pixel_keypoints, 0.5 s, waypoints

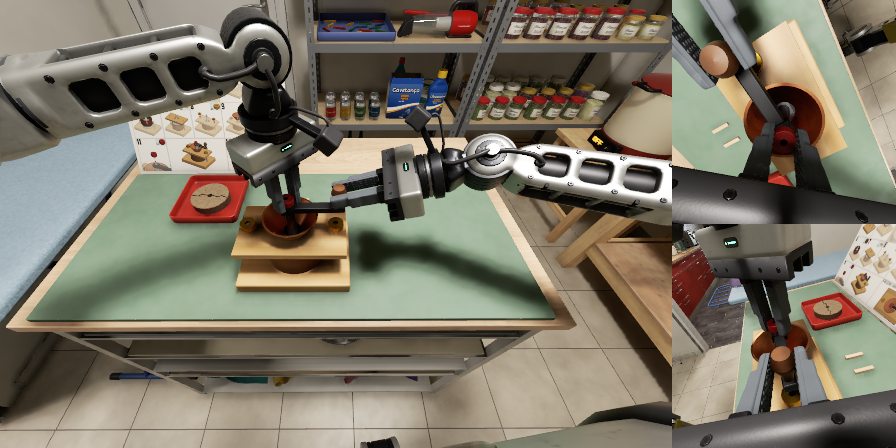R 6 -47 416, -94 16 30, 7 -77 64, 23. L -79 -39 422, 1 66 75, -68 56 -48, 21. Base. Head -8 49. Camera 471, 0 -65 -76

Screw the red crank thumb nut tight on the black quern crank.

R581430499503466507504444492 L436360502441459534459466470 B500500500 E500500
